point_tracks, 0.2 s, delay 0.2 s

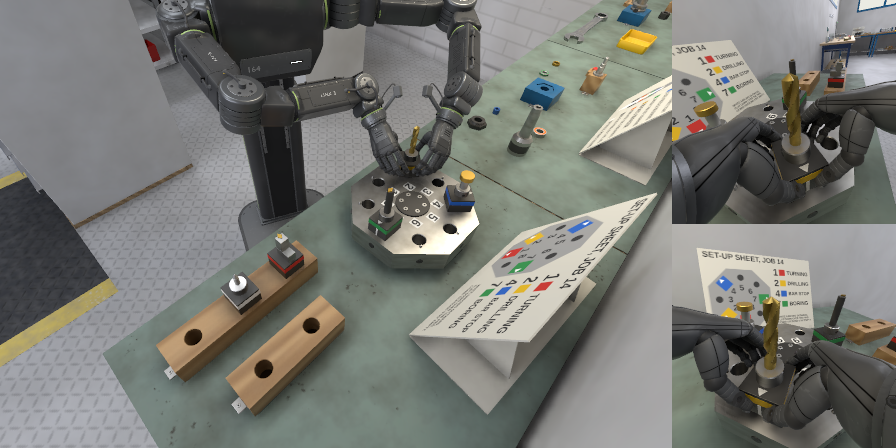R 171 -159 921, 57 53 63, 1 76 -65, 50, tips 12 10 104, 16 73 105, 3 73 106, -10 65 102, -23 67 92. L 201 -159 921, -55 54 64, 0 -76 64, 50, tips 12 -11 105, 17 -73 105, 3 -73 105, -10 -66 102, -23 -68 92. Base. Camera 720, 1 -64 -77
0: (378.9, 128.0, 0.845)
1: (400.4, 151.9, 0.943)
2: (403.9, 169.8, 0.898)
3: (0.012, 0.010, 0.104)
4: (0.016, 0.073, 0.105)
5: (0.003, 0.073, 0.106)
6: (-0.010, 0.065, 0.102)
7: (-0.023, 0.067, 0.092)
10: (449.4, 127.3, 0.845)
11: (412.1, 151.9, 0.944)
12: (416.0, 169.7, 0.899)
13: (0.012, -0.011, 0.105)
14: (0.017, -0.073, 0.105)
15: (0.003, -0.073, 0.105)
16: (-0.010, -0.066, 0.102)
17: (-0.023, -0.068, 0.092)
base: (0.000, 0.000, 0.000)

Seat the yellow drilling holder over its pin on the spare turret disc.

0: (377.5, 133.2, 0.858)
1: (399.3, 158.1, 0.951)
2: (401.9, 172.1, 0.915)
3: (0.017, 0.050, 0.091)
4: (0.017, 0.047, 0.101)
5: (0.004, 0.057, 0.102)
7: (-0.023, 0.066, 0.092)
10: (447.5, 132.6, 0.857)
11: (411.3, 158.2, 0.951)
12: (414.3, 172.3, 0.915)
13: (0.017, -0.050, 0.091)
14: (0.017, -0.047, 0.101)
15: (0.003, -0.058, 0.102)
17: (-0.023, -0.067, 0.092)
